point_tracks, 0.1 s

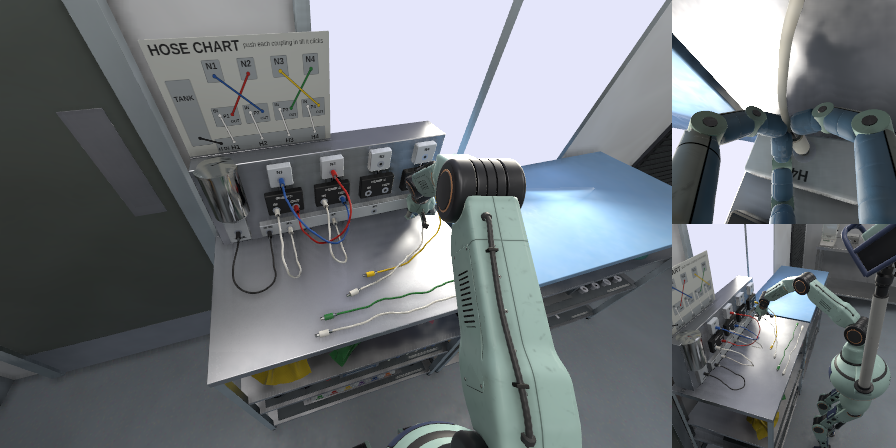R 319 -47 971, 28 29 92, -87 -33 37, 3, tips 0 -6 133, 11 8 134, -8 3 131. Base. Head -15 45. Camera 696, 0 -71 -71
0: (419.5, 198.8, 0.861)
1: (421.7, 211.6, 0.967)
2: (415.7, 209.7, 0.976)
3: (0.000, -0.006, 0.133)
4: (0.011, 0.008, 0.134)
5: (-0.008, 0.003, 0.131)
base: (0.000, 0.000, 0.000)
head: (-0.262, 0.784)

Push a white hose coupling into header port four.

0: (419.0, 197.9, 0.864)
1: (420.8, 210.5, 0.970)
2: (415.6, 208.9, 0.978)
3: (0.000, 0.001, 0.128)
4: (0.001, 0.001, 0.127)
5: (-0.002, 0.001, 0.127)
head: (-0.264, 0.784)
